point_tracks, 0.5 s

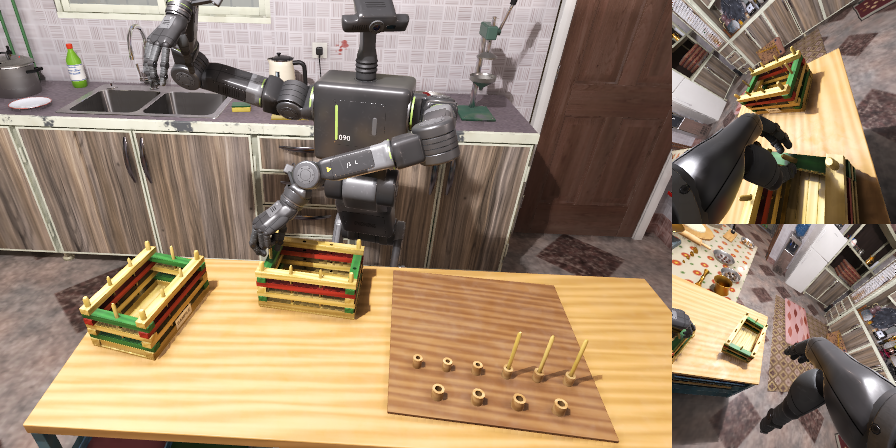R -403 -377 1140, -1 84 54, -39 49 -78, 96, tips 15 -12 123, 21 106 124, 4 106 125, -13 107 122, -28 104 102. L -169 62 1155, -3 85 53, 91 -20 36, 22, tips 15 -28 124, 24 -65 125, 6 -66 125, -10 -41 66, -21 -39 59. Base. Camera 806, 2 -84 -54
0: (166.8, 22.6, 1.075)
1: (190.5, 68.8, 1.185)
2: (159.8, 79.6, 1.095)
3: (0.015, -0.012, 0.123)
4: (0.021, 0.106, 0.124)
5: (0.004, 0.106, 0.125)
6: (-0.013, 0.107, 0.122)
7: (-0.028, 0.104, 0.102)
10: (266.5, 206.4, 1.091)
11: (276.9, 245.3, 1.163)
12: (261.0, 248.9, 1.147)
13: (0.015, -0.028, 0.124)
14: (0.024, -0.065, 0.125)
15: (0.006, -0.066, 0.125)
16: (-0.010, -0.041, 0.066)
17: (-0.021, -0.039, 0.059)
base: (0.000, 0.000, 0.000)

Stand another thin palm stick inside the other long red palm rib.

0: (166.8, 22.7, 1.075)
1: (190.4, 68.8, 1.185)
2: (159.7, 79.6, 1.095)
10: (265.8, 199.8, 1.081)
11: (276.7, 239.3, 1.153)
12: (259.8, 243.0, 1.137)
13: (0.015, -0.027, 0.124)
14: (0.024, -0.066, 0.125)
15: (0.006, -0.067, 0.125)
